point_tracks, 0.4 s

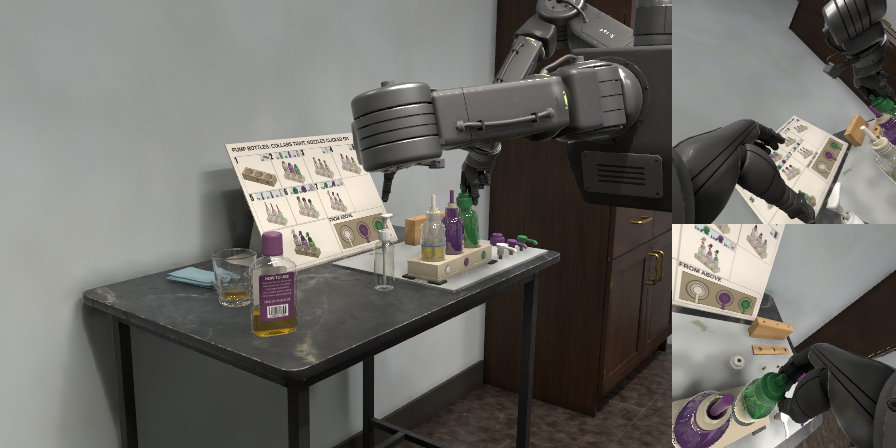R 285 -50 1479, 0 98 20, -1 -20 98, 10, tips 4 32 102, 20 56 106, 5 53 104, -8 35 49, -18 34 45. L 85 -87 1292, -7 62 78, 10 78 -62, 80, tips 13 7 104, 18 -86 105, 3 -85 106, -11 -86 103, -24 -86 87. Base. Camera 397, -1 -98 -20
0: (471.4, 142.8, 1.455)
1: (470.6, 200.7, 1.465)
2: (467.8, 198.4, 1.494)
3: (0.004, 0.032, 0.102)
4: (0.020, 0.056, 0.106)
5: (0.005, 0.053, 0.104)
6: (-0.008, 0.035, 0.049)
7: (-0.018, 0.034, 0.045)
10: (389.0, 129.1, 1.199)
11: (384.6, 196.7, 1.261)
12: (377.3, 156.8, 1.323)
13: (0.013, 0.007, 0.104)
14: (0.018, -0.086, 0.105)
15: (0.003, -0.085, 0.106)
16: (-0.011, -0.086, 0.103)
17: (-0.024, -0.086, 0.087)
base: (0.000, 0.000, 0.000)

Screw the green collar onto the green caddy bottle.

0: (470.5, 142.1, 1.453)
1: (484.1, 200.4, 1.458)
2: (453.8, 197.5, 1.497)
3: (0.016, 0.005, 0.104)
4: (0.019, 0.071, 0.105)
5: (0.005, 0.067, 0.106)
6: (-0.008, 0.035, 0.051)
7: (-0.017, 0.032, 0.048)
10: (389.0, 129.2, 1.198)
11: (384.6, 196.8, 1.261)
12: (377.3, 156.9, 1.322)
13: (0.013, 0.007, 0.105)
15: (0.004, -0.086, 0.106)
16: (-0.011, -0.086, 0.102)
17: (-0.023, -0.086, 0.087)
